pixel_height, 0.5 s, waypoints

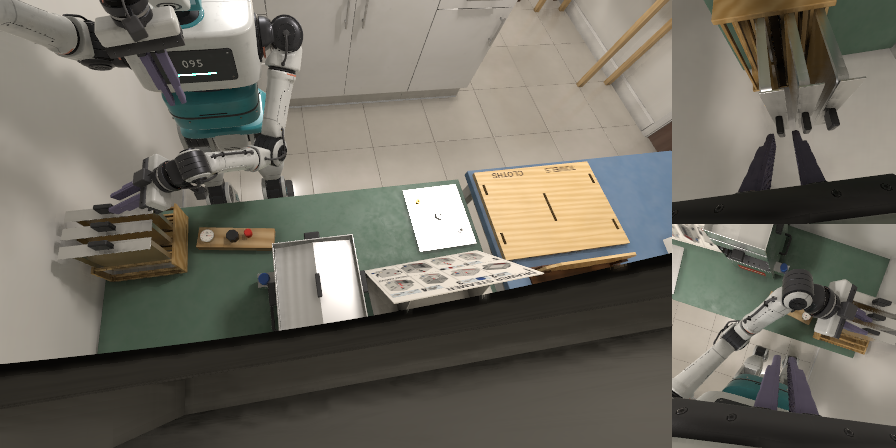R -306 556 520, 6 100 -7, -95 3 -32, 12. L -490 754 357, -86 50 -14, 16 0 -99, 28. Base. Camera 1056, 7 92 39, 100 -8 0

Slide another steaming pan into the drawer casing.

L107207267500500500500
